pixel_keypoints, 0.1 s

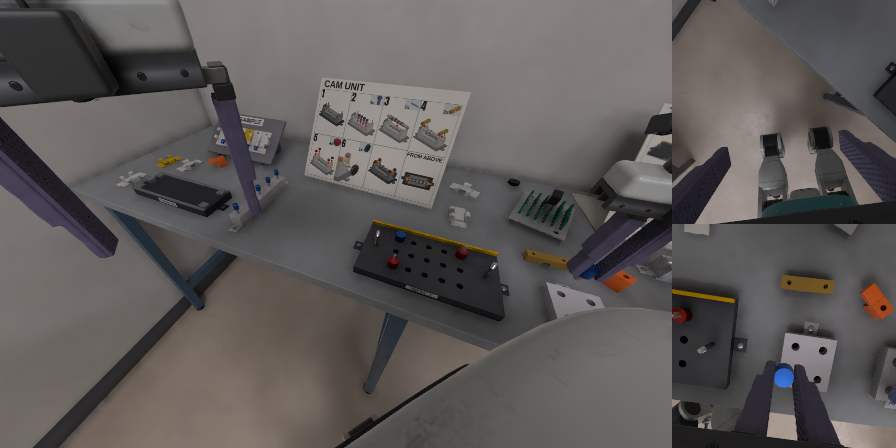R 403 71 356, 1 73 68, 93 25 -28, 21. L -158 -5 234, 0 73 68, 90 -30 32, 128. Base. Head -26 43. Camera 404, 0 -73 -68

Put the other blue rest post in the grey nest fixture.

R787472515715557503729563520 L267295501 B500500500 E501500
